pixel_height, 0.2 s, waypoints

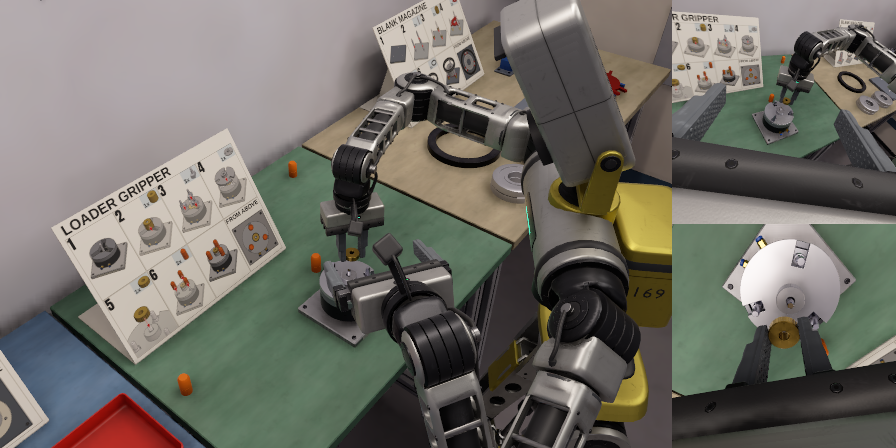R 22 849 921, 0 100 0, -96 0 -28, 28. L 45 567 598, -25 30 92, 96 -5 27, 110. Base. Camera 990, -1 64 76, 100 1 0

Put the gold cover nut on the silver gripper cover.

R349257137499487500473 L375260424 B500500500
